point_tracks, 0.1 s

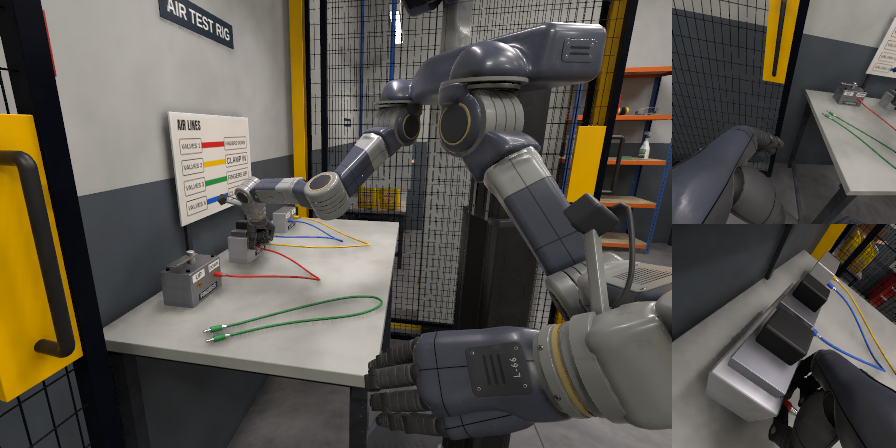R -269 88 1189, -9 98 16, 16 -14 98, 2, tips 19 34 107, 18 57 109, 6 45 63, -10 43 55, -22 42 51. L 100 151 364, -1 49 87, 100 -1 2, 96, tips 15 12 123, 21 -106 124, 4 -106 125, -13 -107 122, -28 -104 102. Base. Camera 430, 0 -97 -26
0: (257.1, 213.9, 1.170)
1: (253.8, 249.9, 1.178)
2: (256.3, 248.4, 1.200)
3: (0.019, 0.034, 0.107)
4: (0.018, 0.057, 0.109)
5: (0.006, 0.045, 0.063)
6: (-0.010, 0.043, 0.055)
7: (-0.022, 0.042, 0.051)
10: (474.3, 349.4, 0.259)
11: (488.3, 369.0, 0.365)
12: (376.3, 370.9, 0.363)
13: (0.015, 0.012, 0.123)
14: (0.021, -0.106, 0.124)
15: (0.004, -0.106, 0.125)
16: (-0.013, -0.107, 0.122)
17: (-0.028, -0.104, 0.102)
base: (0.000, 0.000, 0.000)

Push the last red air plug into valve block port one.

0: (258.2, 211.7, 1.166)
1: (254.7, 247.8, 1.173)
2: (257.6, 246.2, 1.198)
3: (0.019, 0.031, 0.108)
4: (0.018, 0.061, 0.109)
6: (-0.010, 0.043, 0.056)
7: (-0.022, 0.042, 0.050)
10: (474.6, 349.1, 0.259)
11: (488.6, 369.1, 0.365)
12: (376.6, 370.9, 0.363)
